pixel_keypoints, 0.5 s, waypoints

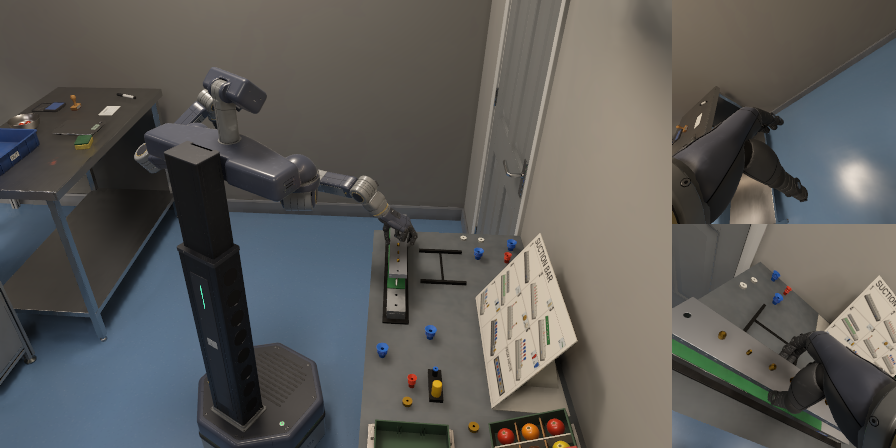R 208 59 1802, 4 83 56, 99 3 -11, 50, tips 15 15 125, 24 79 126, 6 80 125, -10 43 56, -22 41 51. L -452 -353 2225, 2 83 56, 0 56 -83, 96, tips 15 12 123, 21 -106 124, 4 -106 125, -13 -107 122, -28 -104 102. Base. Camera 2023, -2 -83 -56

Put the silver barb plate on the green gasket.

R561479504551523503567524504t502536490i498481497m500481494r500500500l500500500 L386330500 B500499500
